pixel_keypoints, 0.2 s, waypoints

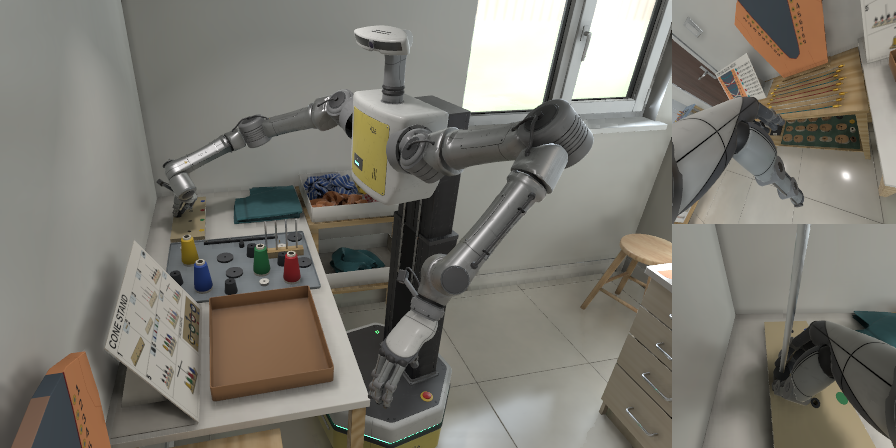R -638 -49 1921, -48 71 52, 24 -46 85, 19, tips 16 32 133, 26 67 135, 6 68 134, -11 46 61. L 118 308 958, -2 87 49, 67 -35 65, 104, tips 9 10 133, 25 -112 135, 6 -113 135, -11 -113 131. Base. Camera 948, 2 -87 -49

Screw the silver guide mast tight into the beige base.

R348450491340483503344479495t501516496i499492498m501494498r500499500 L562659500574702500538753500 B500500500
